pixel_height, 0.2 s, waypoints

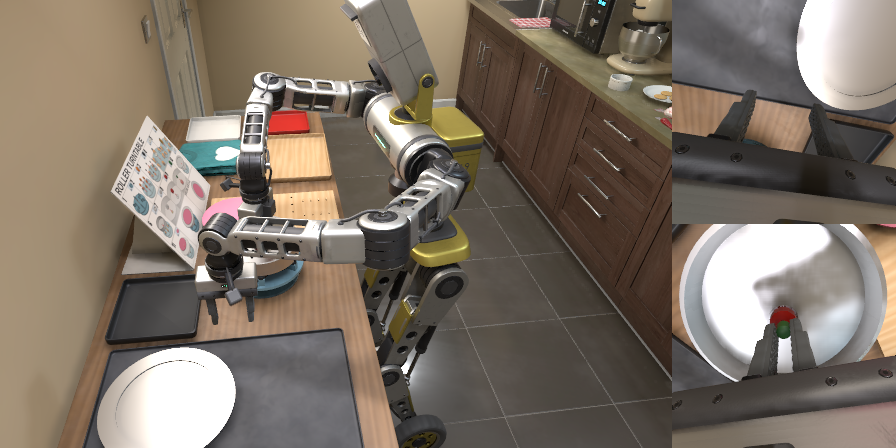R -192 796 998, 0 100 0, 26 0 97, 15. L -206 757 694, -1 100 0, -99 -1 -12, 60. Base. Camera 921, 0 60 80, 100 0 0

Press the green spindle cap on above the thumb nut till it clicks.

R259237123500500500485 L232315164 B500500500
